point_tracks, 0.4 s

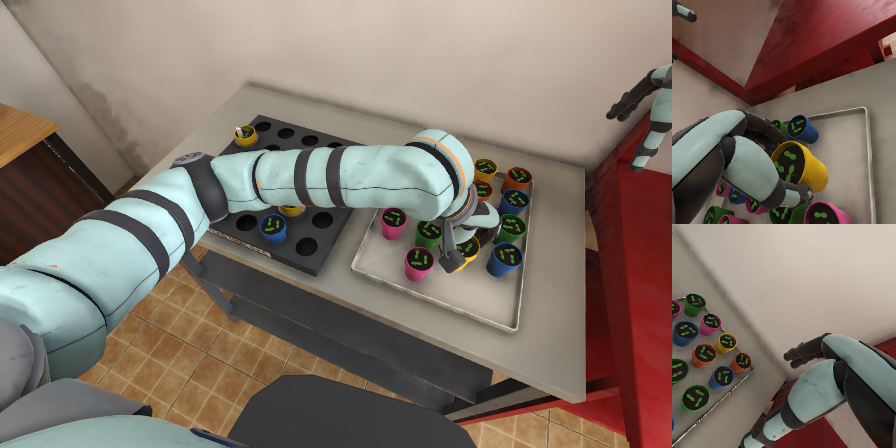R 363 -109 391, 2 58 81, 26 -79 56, 81, tips 13 -10 103, 18 89 104, 3 89 105. L 191 34 475, 3 58 81, -94 30 -18, 44, tips 13 -11 104, 18 -67 105, 3 -67 105. Base. Head 15 50. Camera 551, -2 -58 -81
0: (721.1, 31.2, 0.294)
1: (637.9, 162.6, 0.363)
2: (617.0, 111.3, 0.420)
3: (0.013, -0.010, 0.103)
4: (0.018, 0.089, 0.104)
5: (0.003, 0.089, 0.105)
10: (491.7, 193.2, 0.377)
11: (443.2, 252.0, 0.469)
12: (479.7, 239.0, 0.480)
13: (0.013, -0.011, 0.104)
14: (0.018, -0.067, 0.105)
15: (0.003, -0.067, 0.105)
base: (0.000, 0.000, 0.000)
head: (0.264, 0.874)

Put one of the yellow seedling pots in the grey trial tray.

0: (719.8, 31.0, 0.294)
1: (636.9, 162.5, 0.363)
2: (616.2, 111.1, 0.419)
10: (422.2, 169.0, 0.378)
11: (391.7, 231.1, 0.471)
12: (420.6, 221.6, 0.479)
13: (0.014, -0.026, 0.102)
14: (0.017, -0.058, 0.104)
15: (0.004, -0.062, 0.104)
